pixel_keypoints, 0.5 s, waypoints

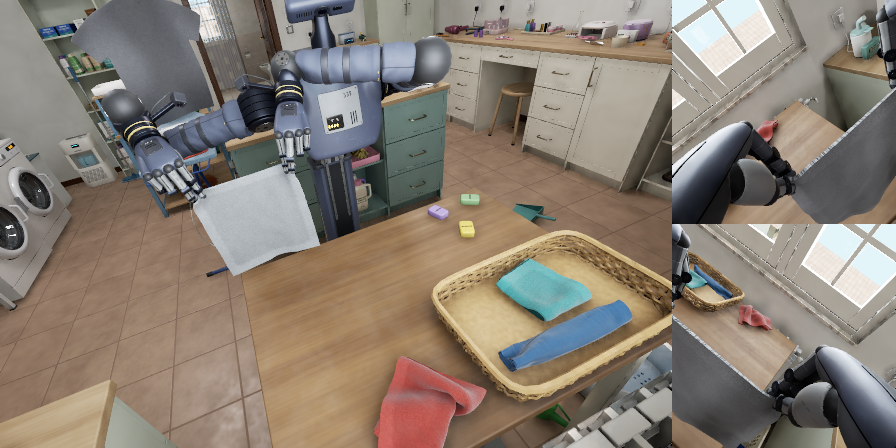R -299 -60 665, 34 78 53, 52 32 -80, 0, tips 16 46 124, 28 51 126, 6 44 123, -10 43 56, -22 42 51. L -107 -128 707, 3 88 47, -11 -46 88, 0, tips 11 -38 126, 19 -50 125, 6 -50 126, -10 -43 56, -22 -42 51. Base. Camera 584, -15 -79 -59

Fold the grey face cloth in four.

R322379500t502524488i492486494m498492495r500500500l500500500 L446330500t506467486i500515494m498514492r500500500l500500500
